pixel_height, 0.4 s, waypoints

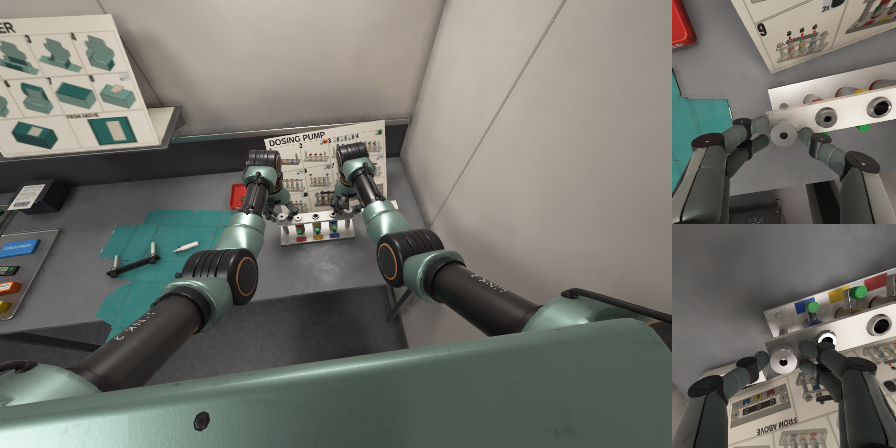R 41 687 498, 0 100 1, -99 0 13, 31, tips 0 -25 145, 12 24 146, -12 24 146. L -180 686 469, 0 100 -1, 99 0 -13, 32, tips 0 25 145, 12 -24 147, -12 -24 147. Base. Head -7 57. Camera 806, 0 84 54, 100 0 0

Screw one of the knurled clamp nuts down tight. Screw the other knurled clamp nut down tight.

R347209119500480500501t500499500i500500500m500499500 L281216121501479500499t500500500i500500500m500500500 B500500500
